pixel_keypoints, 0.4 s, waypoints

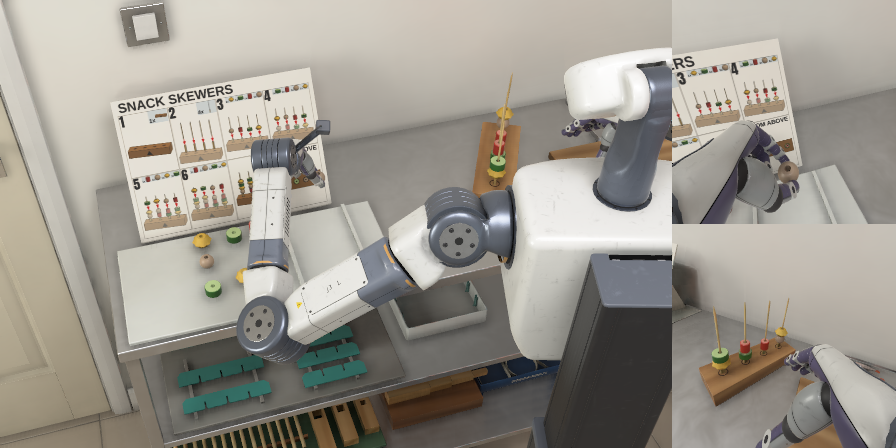R 512 -154 1747, -47 65 60, -30 -75 59, 96, tips 15 -12 123, 21 106 124, 4 106 125, -13 107 122, -28 104 102. L -40 -97 1703, 48 50 72, 34 65 -68, 11, tips 15 -28 124, 16 -64 125, 7 -44 66, -10 -42 59, -22 -40 54. Base. Camera 1261, -1 -72 -69

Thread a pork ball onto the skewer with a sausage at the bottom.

R781326500 L484346517515404516512395512t501493499i501506499m500500500r500502501l500500501 B500500500
